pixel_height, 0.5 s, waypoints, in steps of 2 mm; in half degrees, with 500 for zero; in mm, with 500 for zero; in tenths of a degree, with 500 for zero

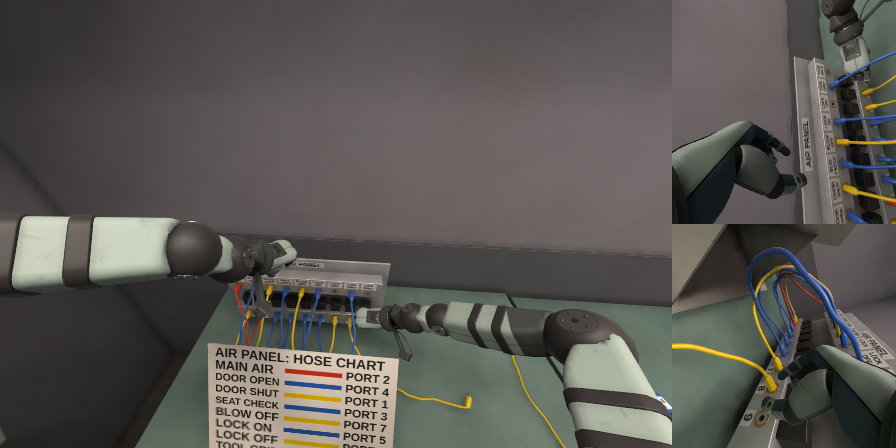R 79 664 390, -10 91 39, -98 -15 11, 17, tips 13 19 104, 12 60 105, 5 36 62, -8 34 55. L -131 390 371, -28 88 38, -71 8 -70, 17, tips 12 -19 105, 13 -60 105, 5 -36 62, -8 -34 55. Base. Camera 1592, 0 58 82, 100 0 0

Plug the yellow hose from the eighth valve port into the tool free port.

R429348466479533496499t500499500i500500500m500500500r500500500 L280267601500500500501t500500500m500500501r500500499 B500500500
